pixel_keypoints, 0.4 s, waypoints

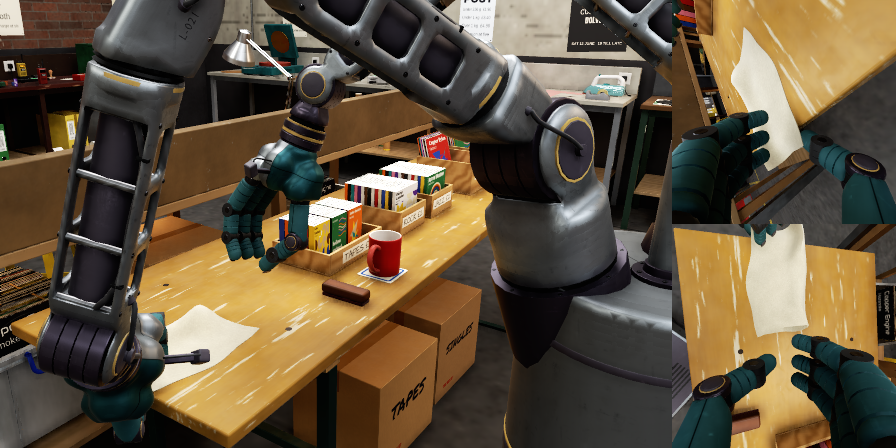R -155 57 1158, -37 90 25, -76 -44 47, 25, tips 0 -28 232, 37 25 235, 0 25 234, -37 25 235. L -324 251 938, -16 36 92, 11 93 -34, 49, tips 0 40 232, 37 -38 234, 0 -38 235, -37 -38 235. Camera 580, 1 -94 -33

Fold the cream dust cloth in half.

R442460500431550499413532501t500500500i500501500m500501500r500500500 L288720497301761500301704496t500495500i500505500m500506500r500505500
